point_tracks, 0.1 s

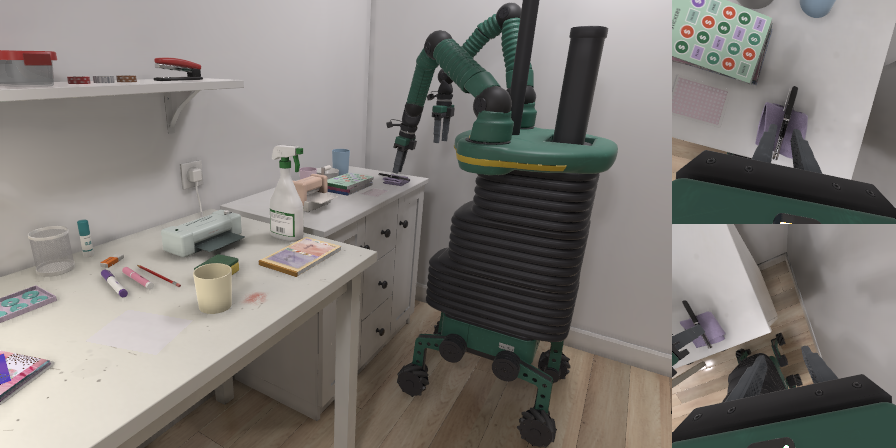R 455 -368 1978, -1 94 34, 66 -25 71, 60. L 258 -228 1905, -19 88 43, 50 -29 82, 26. Base. Camera 1241, 2 -94 -34
0: (442.2, 109.9, 1.937)
1: (435.0, 139.3, 1.949)
2: (444.1, 137.2, 2.006)
10: (403.9, 140.9, 1.854)
11: (398.6, 167.4, 1.924)
12: (394.4, 169.5, 1.886)
base: (0.000, 0.000, 0.000)

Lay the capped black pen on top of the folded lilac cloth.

10: (404.7, 133.4, 1.829)
11: (399.6, 160.5, 1.901)
12: (394.8, 162.6, 1.859)
